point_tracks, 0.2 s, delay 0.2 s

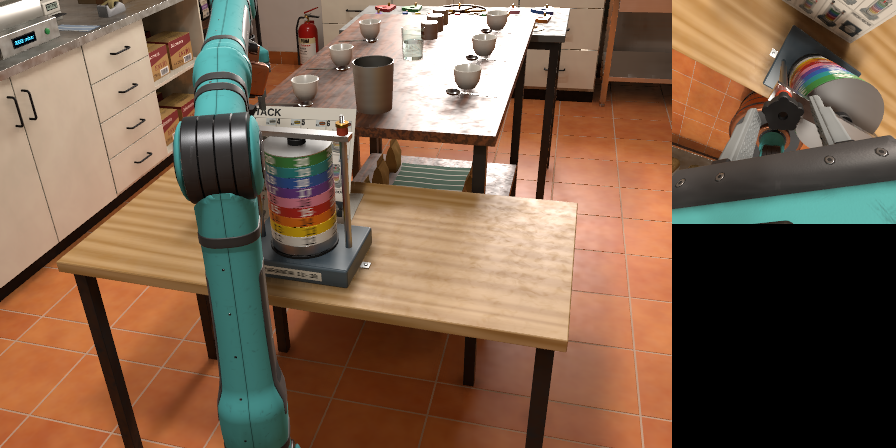R -192 -252 1488, 6 87 50, 90 -26 34, 58. Base. Camera 876, -6 -87 -49
0: (238.8, 51.3, 1.428)
1: (228.6, 109.9, 1.474)
2: (263.0, 102.7, 1.501)
base: (0.000, 0.000, 0.000)

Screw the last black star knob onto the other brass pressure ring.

0: (237.4, 40.3, 1.417)
1: (227.1, 99.7, 1.463)
2: (261.8, 92.7, 1.490)
